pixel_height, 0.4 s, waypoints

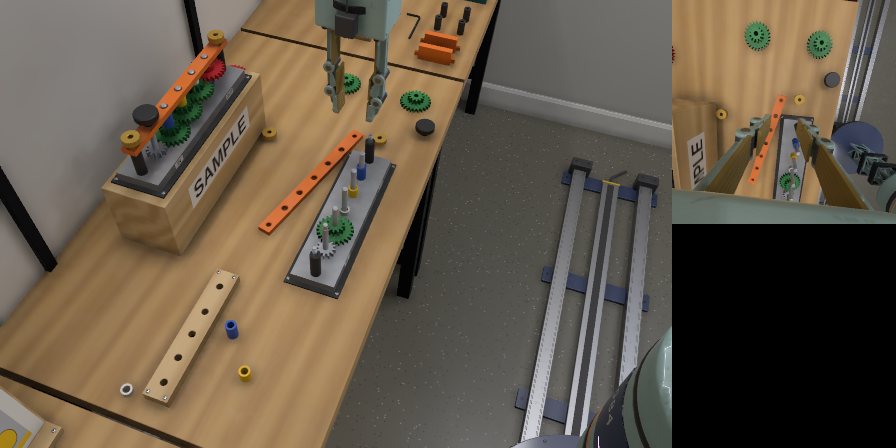R 36 751 882, 0 100 -2, 92 -1 -39, 52. Camera 878, 0 78 62, 100 0 0

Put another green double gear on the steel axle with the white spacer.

R350066080502496500500
